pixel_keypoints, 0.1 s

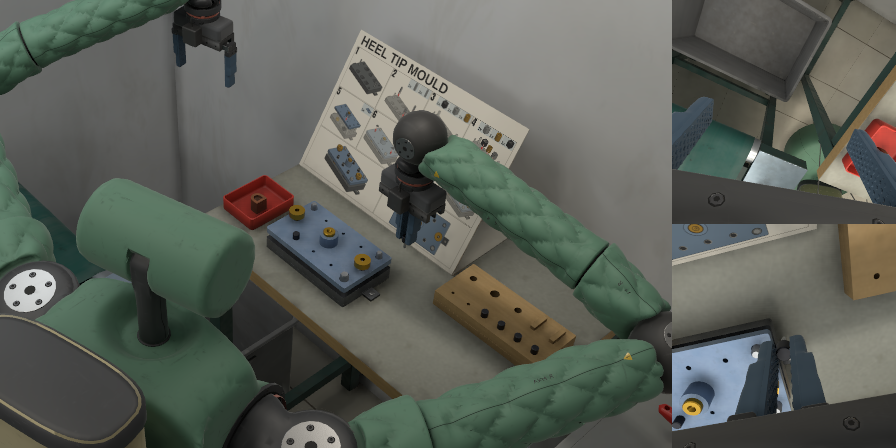R 123 17 1755, -6 75 66, 69 51 -52, 12. L -257 -303 1979, -5 74 67, 84 39 -37, 110. Camera 1283, 6 -75 -66

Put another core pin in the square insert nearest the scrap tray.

R553417512542492510550500513 L367189501
